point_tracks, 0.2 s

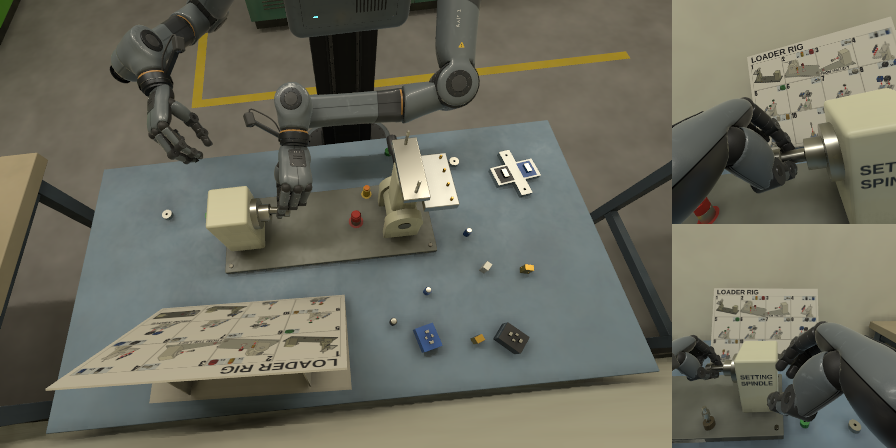R -289 -162 696, 61 60 51, -25 76 -59, 29, tips 17 24 124, 26 69 125, 6 70 125, -13 40 66. L -116 -32 712, -25 77 59, -34 -64 69, 2, tips 17 -33 123, 24 -58 125, 6 -45 64, -14 -42 57. Base. Camera 752, -5 -39 -92
0: (147.5, 101.7, 0.634)
1: (204.5, 139.3, 0.710)
2: (192.9, 153.7, 0.681)
3: (0.017, 0.024, 0.124)
4: (0.026, 0.069, 0.125)
5: (0.006, 0.070, 0.125)
6: (-0.013, 0.040, 0.066)
10: (291.3, 159.5, 0.642)
11: (280.6, 205.4, 0.720)
12: (282.8, 211.4, 0.705)
13: (0.017, -0.033, 0.123)
14: (0.024, -0.058, 0.125)
15: (0.006, -0.045, 0.064)
16: (-0.014, -0.042, 0.057)
base: (0.000, 0.000, 0.000)

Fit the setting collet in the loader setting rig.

0: (147.5, 101.5, 0.635)
1: (204.4, 139.2, 0.711)
2: (192.9, 153.6, 0.681)
6: (-0.013, 0.041, 0.066)
10: (291.6, 160.2, 0.642)
11: (280.9, 206.2, 0.720)
12: (283.0, 211.8, 0.706)
13: (0.021, -0.051, 0.117)
14: (0.022, -0.038, 0.117)
16: (-0.013, -0.042, 0.057)
